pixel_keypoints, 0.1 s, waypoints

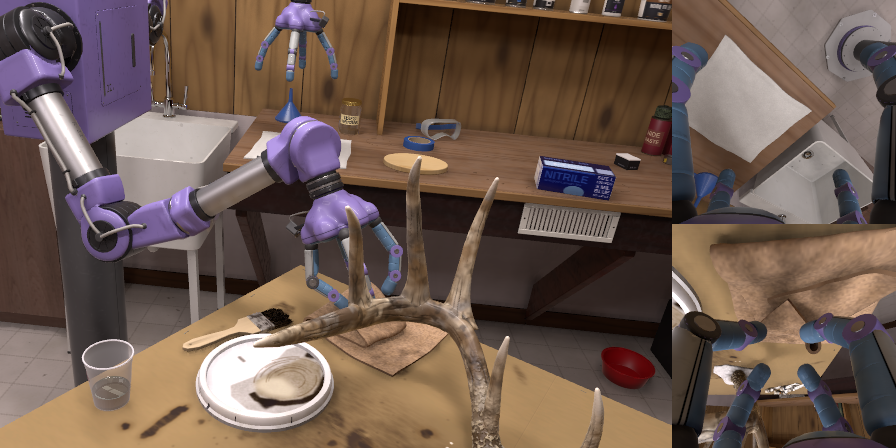R 50 118 990, 35 94 5, 93 -35 5, 56, tips 0 -39 178, 37 0 178, 0 37 177, -36 0 177. L -113 -445 1676, -9 91 41, -10 40 -91, 195, tips 0 110 179, 110 0 179, 0 -110 179, -110 0 179. Camera 583, 9 -91 -41

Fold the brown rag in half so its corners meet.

R504508501507619500551593500t500498501i503500502m500504501r497500501 L463203500
